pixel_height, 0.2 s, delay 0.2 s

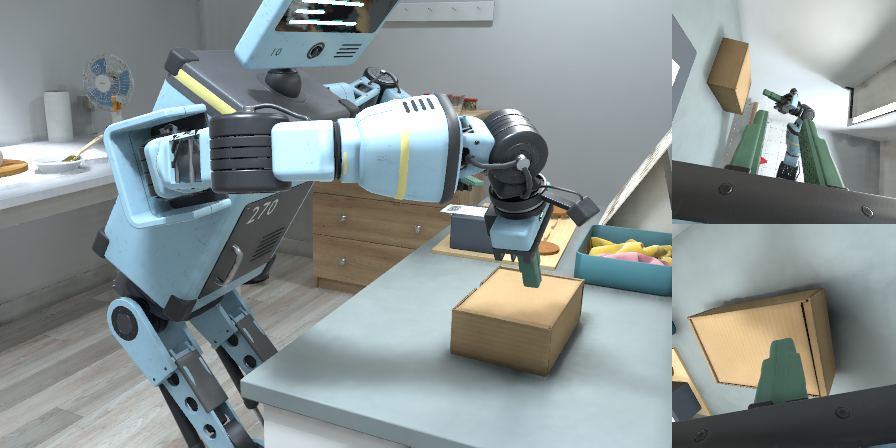R 267 308 852, 29 90 32, -46 42 -78, 0. L 299 269 1378, 22 0 -98, 0 -100 0, 30. Base. Camera 447, 0 27 96, 100 -1 0

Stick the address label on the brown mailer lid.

R531276139500500500504 L467168172500500500500 B500500500
